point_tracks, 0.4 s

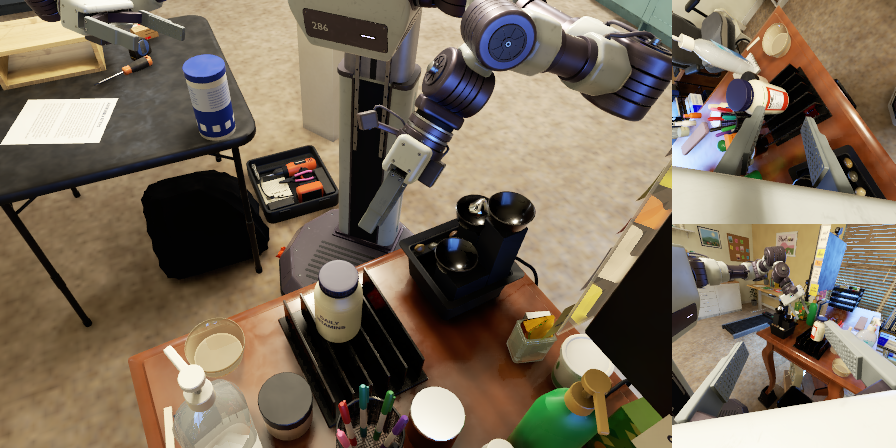R -291 -302 819, 90 40 -20, -37 43 -82, 104. L 50 1 738, -48 82 31, 30 -18 94, 48. Camera 1651, 0 -66 -75
0: (94.2, 11.5, 0.842)
1: (178.2, 30.8, 0.870)
2: (126.8, 40.5, 0.768)
10: (413.6, 152.2, 0.700)
11: (374.9, 219.6, 0.769)
12: (363.7, 227.9, 0.706)

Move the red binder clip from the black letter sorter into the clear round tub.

0: (94.3, 11.6, 0.842)
1: (178.3, 30.9, 0.870)
2: (126.8, 40.5, 0.768)
10: (403.7, 161.0, 0.709)
11: (370.3, 222.8, 0.788)
12: (368.0, 241.1, 0.731)
